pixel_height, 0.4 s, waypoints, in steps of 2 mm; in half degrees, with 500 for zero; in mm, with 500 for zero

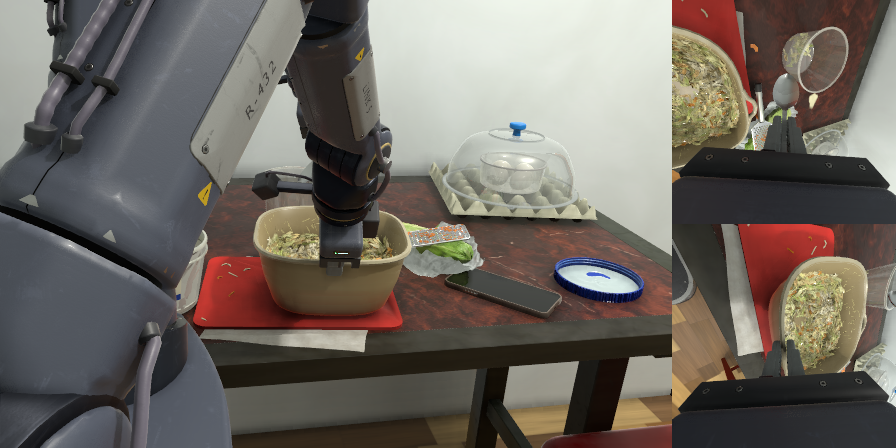R 14 346 750, -3 84 54, -4 -54 84, 8. L -1 260 991, 20 88 43, 1 -44 90, 8. Camera 1201, 2 36 93, 100 -5 0

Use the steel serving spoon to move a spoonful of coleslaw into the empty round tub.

R334261427500500500499 L353187462452504524493
